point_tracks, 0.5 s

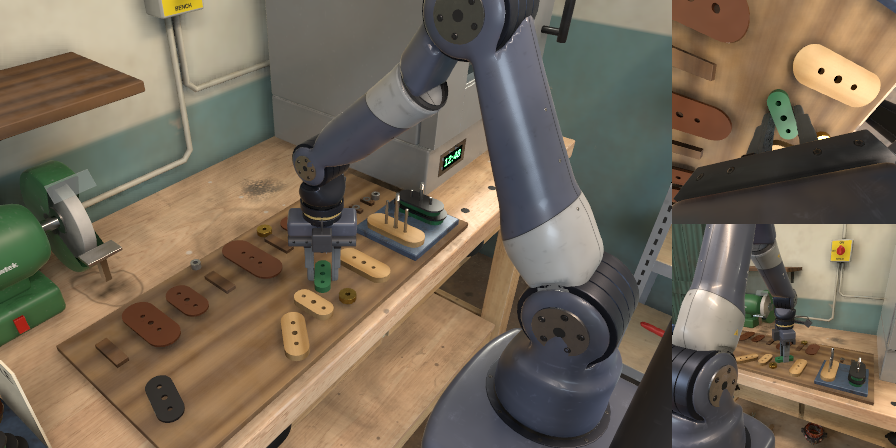R -23 84 966, 0 81 58, 100 0 1, 31. Base. Camera 1536, 0 -82 -58
0: (321.2, 214.2, 0.897)
1: (307.4, 270.9, 0.966)
2: (336.4, 270.9, 0.966)
base: (0.000, 0.000, 0.000)

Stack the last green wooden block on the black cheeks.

0: (321.7, 208.6, 0.892)
1: (316.5, 266.1, 0.962)
2: (328.8, 266.0, 0.962)
